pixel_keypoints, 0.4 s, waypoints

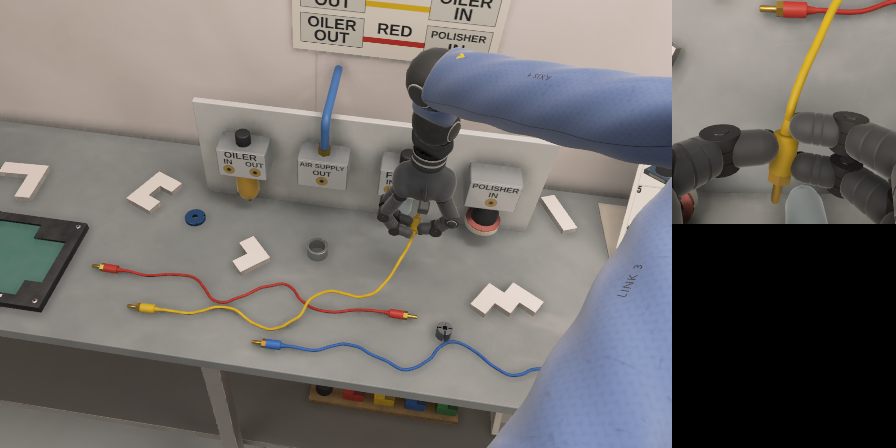R 151 13 1141, -3 67 74, -98 -17 11, 7, tips 0 -15 158, 15 13 159, -15 15 159. Base. Camera 1883, 3 -66 -75

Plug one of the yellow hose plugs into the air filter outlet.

R586426531583492530572491528t500521486i500484490m500481490 B500500500
